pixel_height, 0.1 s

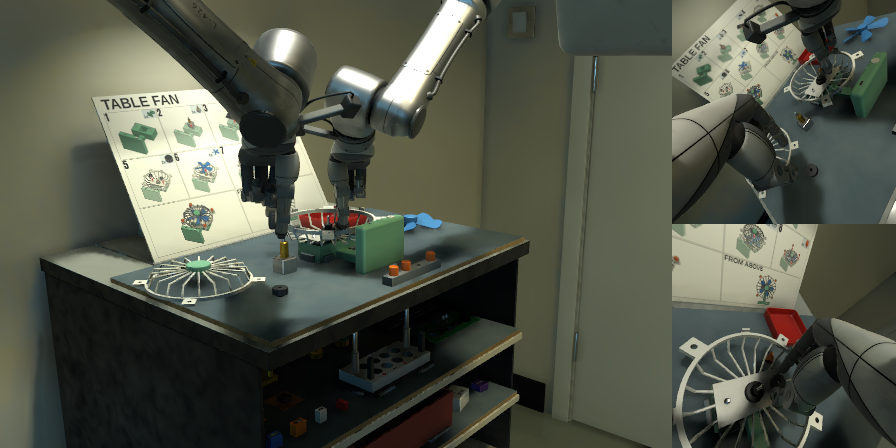R 6 282 1148, -2 100 -1, -1 1 100, 13, tips 15 29 133, 17 69 135, 7 47 71, -11 45 62. L -83 234 927, 0 100 0, 33 0 -94, 17, tips 15 -27 134, 16 -74 136, 7 -47 80, -11 -43 71. Camera 346, 0 25 97, 100 2 0

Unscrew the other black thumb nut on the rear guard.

R342217062502536497499t500500501i500501500m500499503r500499504 L277221112500500500501t499500500i500500500m500500500r500499500
